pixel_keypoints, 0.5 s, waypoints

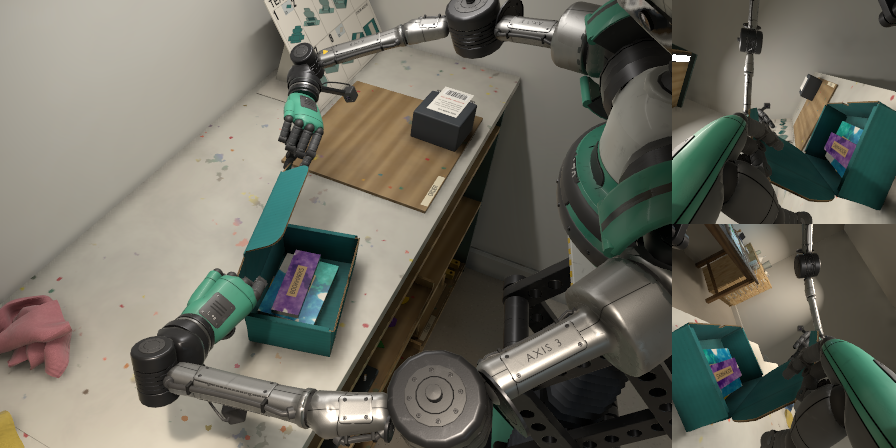R -76 -107 1162, -35 93 13, 33 25 -91, 40, tips 12 9 125, 15 85 126, 6 43 73, -10 41 62, -21 39 59. L -145 122 925, -8 10 99, -64 75 -13, 49, tips 15 -4 124, 15 -92 126, 6 -44 75, -10 -40 66, -21 -39 60. Base. Camera 906, 2 -72 -70

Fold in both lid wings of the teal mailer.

R469325499443411501451420496t503495500i500504499m500500502r500499503l500500500 L381614512376634511402589509t500497499i501503500m500500500r500500500l500500500 B500500500
